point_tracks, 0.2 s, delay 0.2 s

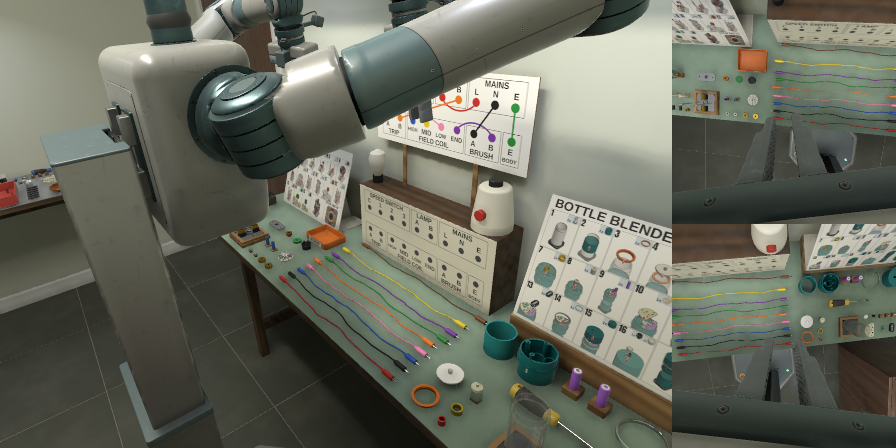R 165 -214 839, 19 88 44, 36 35 -86, 28. L -83 -294 1110, 13 78 61, 75 33 -58, 21. Camera 1592, -7 -89 -45
0: (412.4, 48.0, 0.787)
1: (413.1, 111.5, 0.860)
2: (426.1, 114.6, 0.818)
10: (294.3, 61.8, 1.037)
11: (308.6, 110.3, 1.098)
12: (297.4, 107.5, 1.122)

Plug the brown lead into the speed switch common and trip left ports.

0: (424.4, 89.8, 0.814)
1: (431.4, 146.7, 0.886)
2: (441.1, 151.9, 0.842)
10: (317.9, 107.1, 1.077)
11: (332.4, 147.7, 1.153)
12: (319.6, 144.7, 1.171)
